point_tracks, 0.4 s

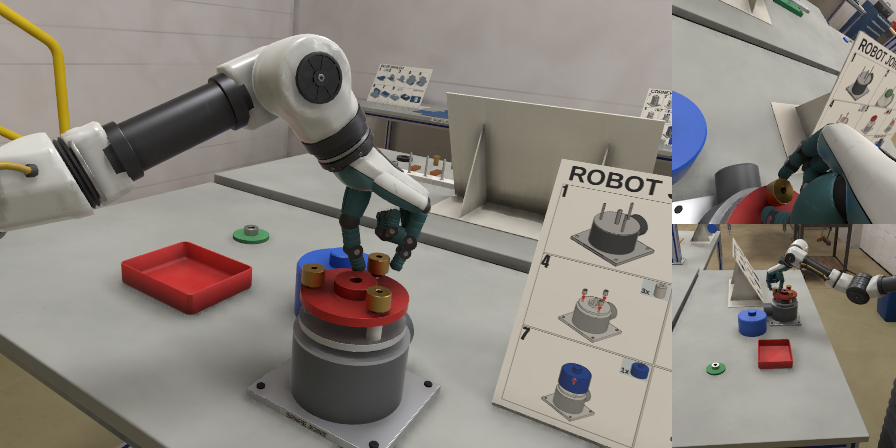R 48 41 604, -8 94 34, 94 -4 33, 17, tips 16 24 124, 15 70 126, 7 44 65, -10 41 57, -22 42 51. Base. Camera 387, 8 -94 -33
0: (389.7, 154.3, 0.563)
1: (362.3, 260.4, 0.598)
2: (392.8, 258.2, 0.611)
3: (0.016, 0.024, 0.124)
4: (0.015, 0.070, 0.126)
5: (0.007, 0.044, 0.065)
6: (-0.010, 0.041, 0.057)
7: (-0.022, 0.042, 0.051)
base: (0.000, 0.000, 0.000)

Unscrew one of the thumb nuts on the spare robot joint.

0: (390.4, 154.6, 0.564)
1: (361.2, 259.7, 0.600)
2: (393.6, 259.0, 0.610)
3: (0.015, 0.023, 0.124)
4: (0.015, 0.069, 0.126)
5: (0.006, 0.044, 0.072)
6: (-0.010, 0.040, 0.065)
7: (-0.021, 0.040, 0.059)
